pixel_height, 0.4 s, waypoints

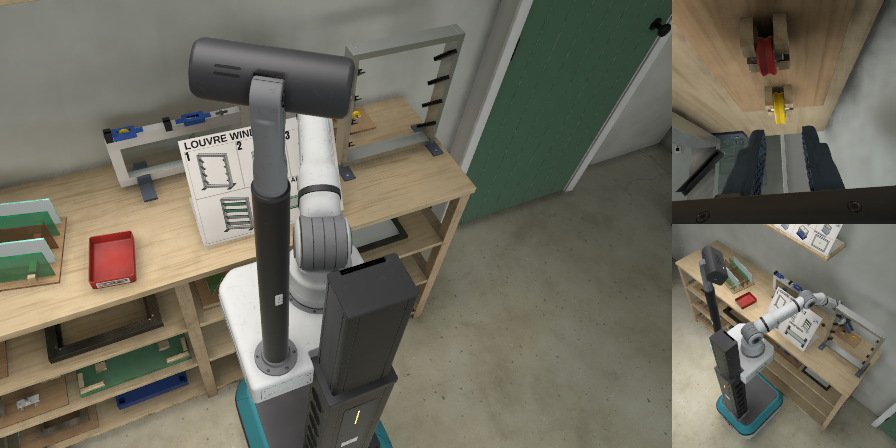R 117 1124 1410, 69 65 30, -40 0 92, 29. Base. Camera 1202, 6 78 62, 100 -8 0

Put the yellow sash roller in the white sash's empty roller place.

R353111049500499500500 B500500500
